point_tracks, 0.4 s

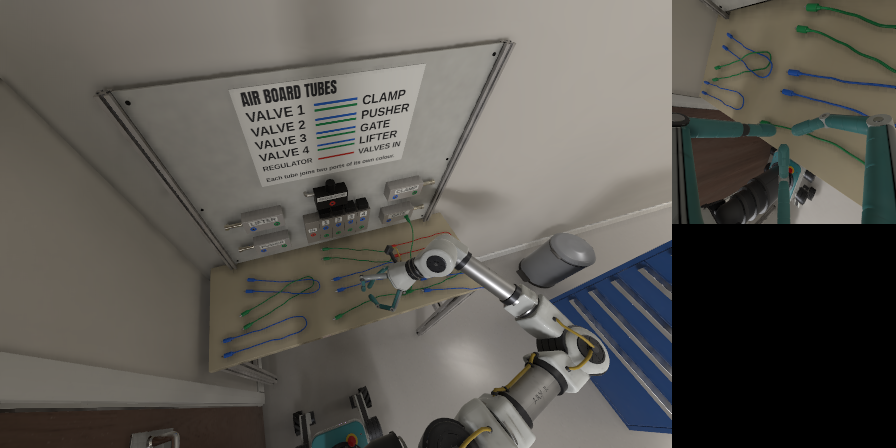R 88 230 809, -61 49 62, 79 34 51, 23, tips 0 -18 168, 16 9 167, -16 9 167. Base. Head -16 53. Camera 862, 0 -59 -80
0: (388.6, 279.8, 0.735)
1: (356.6, 291.0, 0.798)
2: (366.3, 293.6, 0.820)
3: (0.000, -0.018, 0.168)
4: (0.016, 0.009, 0.167)
5: (-0.016, 0.009, 0.167)
base: (0.000, 0.000, 0.000)
head: (-0.287, 0.930)

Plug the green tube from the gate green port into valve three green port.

0: (368.8, 288.9, 0.733)
1: (342.0, 308.6, 0.784)
2: (351.9, 307.0, 0.812)
3: (0.000, -0.019, 0.168)
head: (-0.288, 0.931)
